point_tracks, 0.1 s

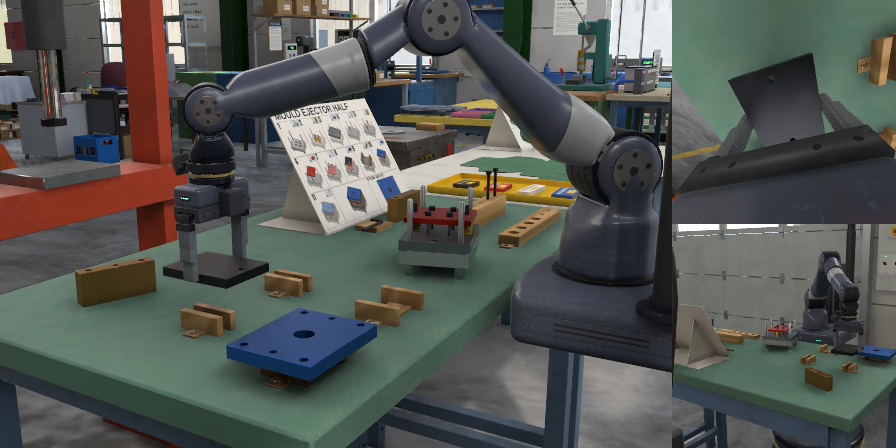R -174 58 1079, 1 97 23, 53 -20 82, 96. Base. Camera 1252, -1 -97 -23
0: (211.1, 181.2, 1.051)
1: (187.5, 272.9, 1.031)
2: (240.5, 253.2, 1.126)
base: (0.000, 0.000, 0.000)

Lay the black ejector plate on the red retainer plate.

0: (239.4, 163.0, 1.074)
1: (220.5, 251.6, 1.059)
2: (263.7, 234.9, 1.147)
